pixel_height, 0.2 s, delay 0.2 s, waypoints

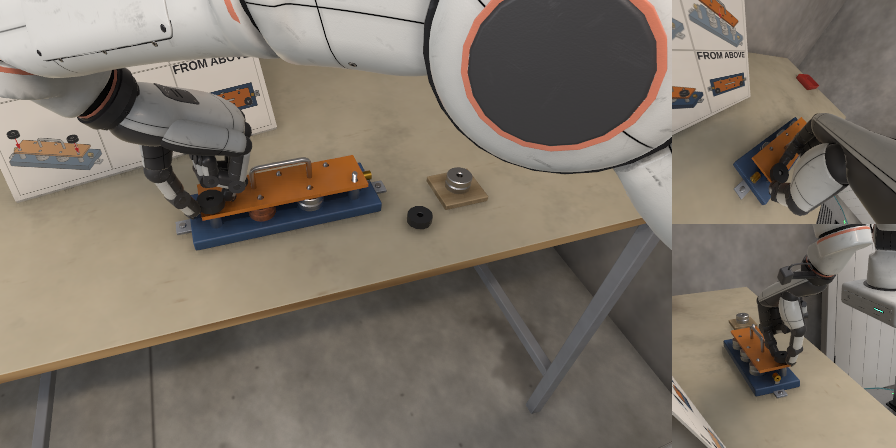R -166 436 474, 0 100 0, 81 0 58, 16, tips 22 39 176, 21 91 178, 10 62 90, -14 59 81, -31 59 73. Camera 507, 0 72 70, 100 0 0

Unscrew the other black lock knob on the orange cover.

R209195071500478500486t500508498i501492498m499502499r500502498l501500500
